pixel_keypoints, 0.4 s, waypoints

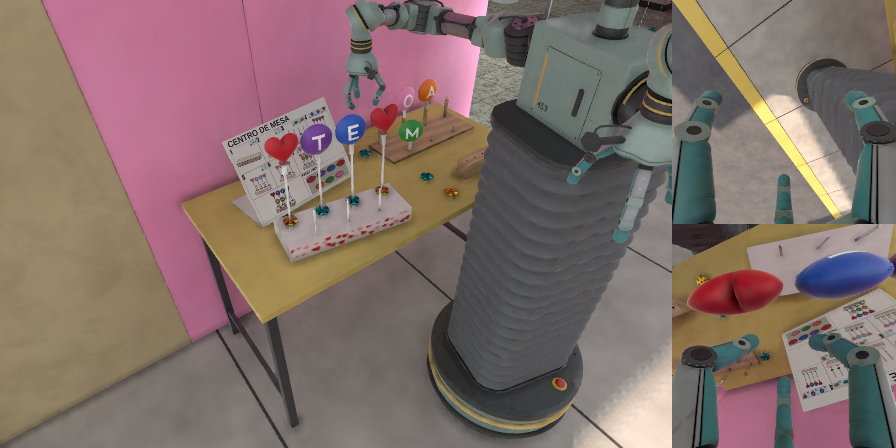R 77 -372 1354, 4 75 67, -97 -14 21, 64, tips 0 -40 146, 35 20 147, -34 20 146. L 450 -36 711, 4 75 66, -57 -52 63, 142, tips 0 82 146, 71 -41 147, -71 -41 147. Base. Camera 988, -4 -75 -66

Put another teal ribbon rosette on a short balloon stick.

R508287589522342584497337583t500501500i499499500m501500500 L814365500t500500500i500500500m500500500 B500500500
